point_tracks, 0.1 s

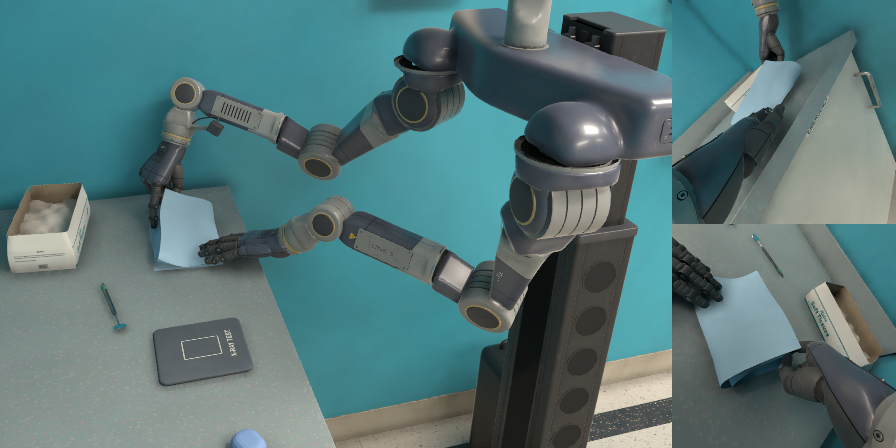R -342 -35 1531, 9 82 57, -63 49 -60, 0, tips 33 78 94, 29 110 121, 5 40 64, -10 38 59, -22 38 55. L -160 101 1397, -27 80 53, 89 42 -17, 31, tips 56 -104 74, 26 -144 97, 4 -155 100, -18 -145 97, -39 -121 88. Camera 1584, 1 -89 -46
0: (159.1, 156.7, 1.462)
1: (175.9, 204.0, 1.537)
2: (168.6, 208.5, 1.525)
3: (0.033, 0.078, 0.094)
4: (0.029, 0.110, 0.121)
5: (0.005, 0.040, 0.064)
6: (-0.010, 0.038, 0.059)
7: (-0.022, 0.038, 0.055)
10: (265.5, 226.0, 1.333)
11: (263.1, 281.6, 1.393)
12: (240.1, 270.1, 1.402)
13: (0.056, -0.104, 0.074)
14: (0.026, -0.144, 0.097)
15: (0.004, -0.155, 0.100)
16: (-0.018, -0.145, 0.097)
17: (-0.039, -0.121, 0.088)

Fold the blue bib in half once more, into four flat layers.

0: (157.7, 156.2, 1.461)
1: (174.9, 203.2, 1.536)
2: (167.7, 207.8, 1.524)
4: (0.028, 0.110, 0.121)
6: (-0.010, 0.038, 0.058)
10: (265.2, 229.3, 1.337)
11: (262.9, 284.7, 1.396)
12: (240.4, 273.6, 1.405)
14: (0.027, -0.144, 0.097)
15: (0.004, -0.153, 0.102)
16: (-0.018, -0.144, 0.098)
17: (-0.040, -0.123, 0.085)
